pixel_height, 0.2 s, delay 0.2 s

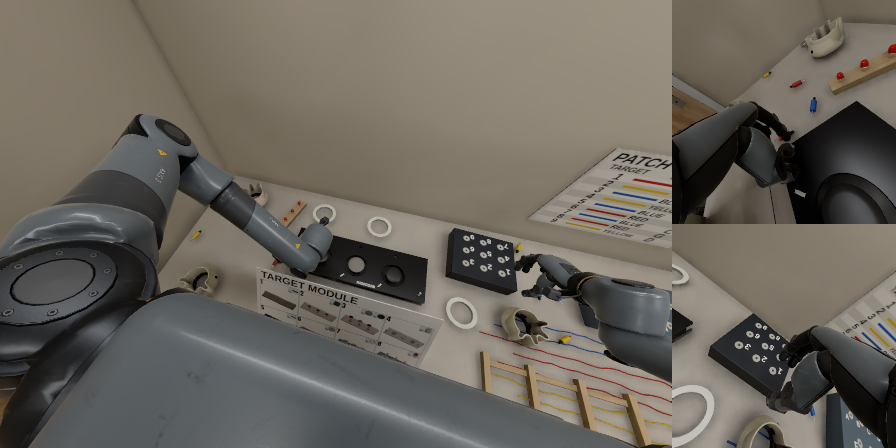R 499 579 196, -1 100 0, 27 0 96, 52, tips 17 12 124, 27 81 124, 6 81 125, -13 40 67. L -148 695 314, 0 100 1, 97 0 -24, 22, tips 17 -20 124, 26 -72 125, 6 -44 75, -13 -41 67. Base. Head 17 57. Camera 756, 0 84 54, 100 0 0

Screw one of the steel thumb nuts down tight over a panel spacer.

R524279177500500500499t500500500i500500500m500500500r500500500 L291256061500444500500t500500500i500500500m500500499r500500500
